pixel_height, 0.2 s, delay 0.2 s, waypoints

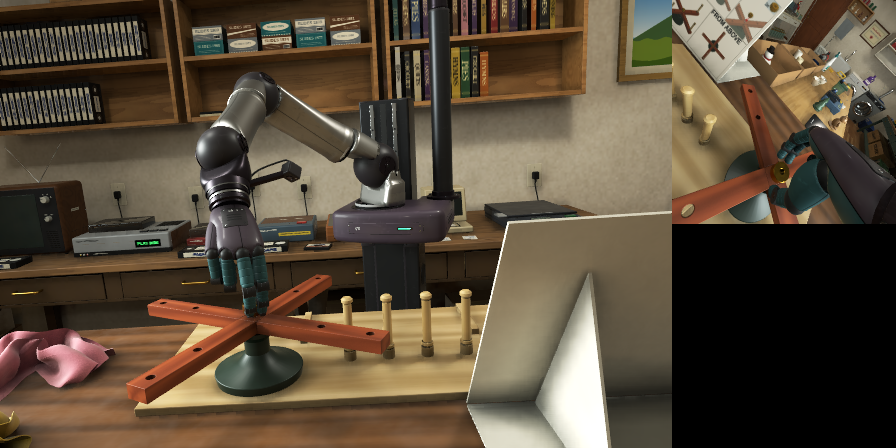R -133 224 627, -1 100 1, 28 2 -96, 38, tips 15 20 125, 24 73 125, 7 73 125, -10 40 66, -21 39 60. Base. Camera 348, -1 19 98, 100 7 0

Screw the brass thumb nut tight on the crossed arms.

R252298125499435499501t500500500i500500500m500500500r500500499l500500500 B500500500
